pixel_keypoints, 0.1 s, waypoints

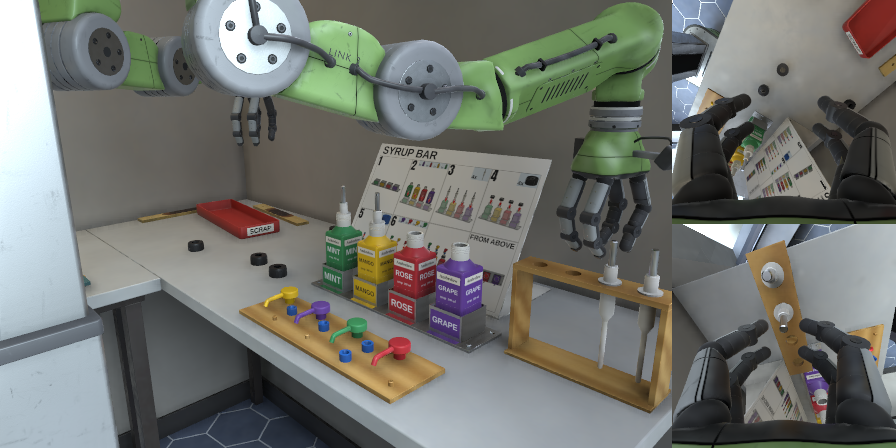R 356 24 717, 2 97 26, -90 13 -42, 33, tips 19 -24 146, 18 25 146, -18 25 146, -18 -25 146. L -178 -194 1189, 3 96 27, 25 -26 93, 74, tips 18 45 146, 18 -45 146, -18 -45 146, -18 44 147. Base. Camera 1220, -3 -96 -27

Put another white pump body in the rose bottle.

R769424511775548511745559509t500500500i500500500m500500500r500500500 L416286500429366503410373498t500500500i500500500m500500500r500500500 B500500500
